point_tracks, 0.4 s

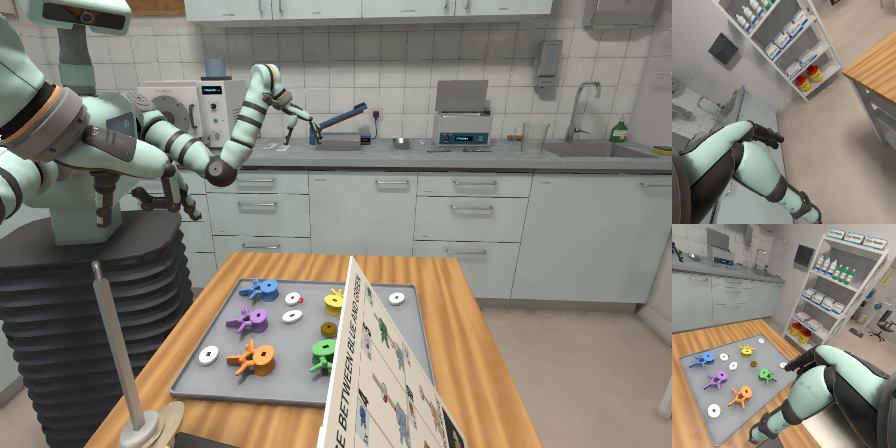R -198 -9 410, -14 71 69, 96 -8 27, 53, tips 13 -5 105, 13 84 105, 5 37 62. L -100 -247 1146, 1 93 37, -98 8 -17, 81, tips 13 10 103, 18 -89 104, 3 -90 105. Base. Camera 1305, -1 -93 -37
0: (121.8, 112.3, 0.327)
1: (111.5, 216.9, 0.400)
2: (186.3, 211.6, 0.420)
3: (0.013, -0.005, 0.105)
4: (0.013, 0.084, 0.105)
5: (0.005, 0.037, 0.062)
10: (300.1, 98.5, 1.101)
11: (284.9, 141.2, 1.138)
12: (318.4, 139.9, 1.155)
13: (0.013, 0.010, 0.103)
14: (0.018, -0.089, 0.104)
15: (0.003, -0.090, 0.105)
base: (0.000, 0.000, 0.000)

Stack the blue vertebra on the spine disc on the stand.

0: (184.6, 151.4, 0.416)
1: (158.6, 234.9, 0.479)
2: (221.2, 224.1, 0.513)
3: (0.013, -0.008, 0.104)
4: (0.013, 0.087, 0.105)
10: (300.2, 98.5, 1.102)
11: (284.9, 141.2, 1.138)
12: (318.4, 139.9, 1.155)
